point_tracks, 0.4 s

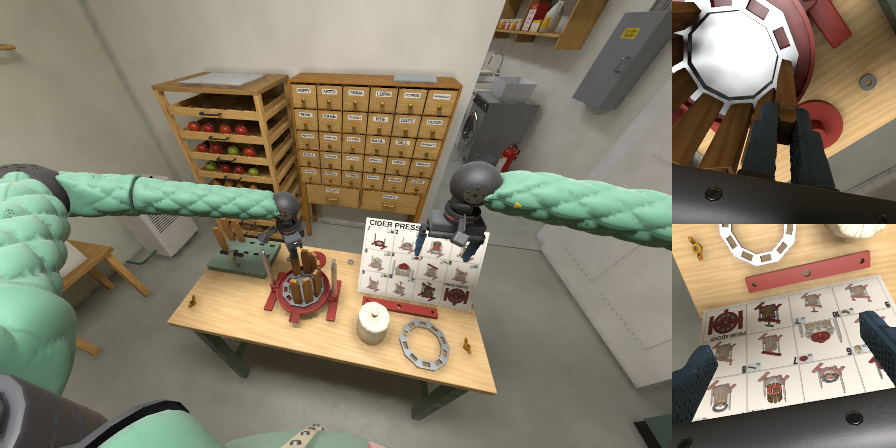R 274 77 582, 0 74 67, -99 -11 13, 110. L -151 104 796, 0 74 67, -45 -60 66, 11. Camera 801, 0 -74 -67
0: (457.3, 217.4, 0.502)
1: (467.1, 255.8, 0.574)
2: (414.7, 249.2, 0.590)
10: (287.7, 227.9, 0.716)
11: (291.1, 249.4, 0.807)
12: (293.9, 255.4, 0.786)

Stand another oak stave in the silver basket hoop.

0: (457.3, 217.4, 0.502)
1: (467.1, 255.7, 0.574)
2: (414.7, 249.2, 0.590)
10: (287.7, 228.0, 0.716)
11: (290.2, 247.5, 0.814)
12: (294.9, 257.6, 0.779)
